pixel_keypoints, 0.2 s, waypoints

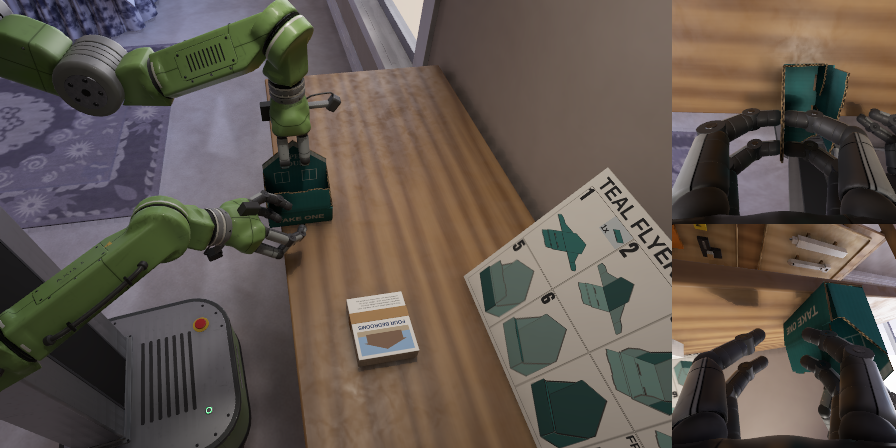R -91 0 767, 62 -3 78, -52 -77 38, 40, tips 19 -28 146, 18 28 146, -18 28 147, -18 -28 146. L -83 -127 799, -1 61 79, 16 79 -60, 0, tips 18 5 129, 18 -9 129, -18 -9 129, -18 6 127. Base. Camera 1406, 1 -63 -78

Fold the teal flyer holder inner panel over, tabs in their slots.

R402498504461515503445474504t500500500i500500500m500503500r500500500 L452332507457412506456401506t500486488i501520487m501520488r501481485 B500500500
